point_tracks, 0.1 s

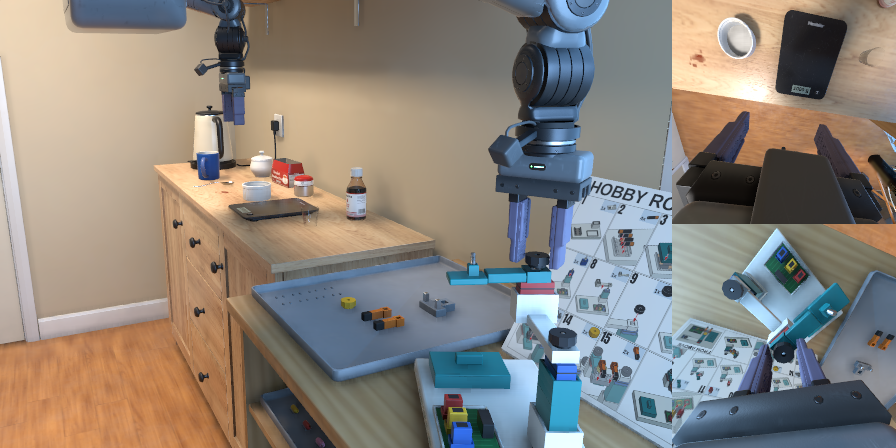R 239 35 728, 1 97 26, -81 -15 56, 36. L -279 -287 1672, 0 97 26, 42 24 -88, 94. Base. Camera 441, 0 -97 -26
0: (544.5, 151.8, 0.697)
1: (560.3, 256.5, 0.712)
2: (513.2, 248.4, 0.744)
10: (230.7, 72.5, 1.640)
11: (238.5, 119.7, 1.622)
12: (227.2, 116.1, 1.722)
base: (0.000, 0.000, 0.000)

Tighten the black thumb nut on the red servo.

0: (544.5, 151.7, 0.697)
1: (560.7, 253.3, 0.724)
2: (511.9, 251.3, 0.733)
10: (230.7, 72.5, 1.641)
11: (238.6, 119.6, 1.622)
12: (227.2, 116.0, 1.722)
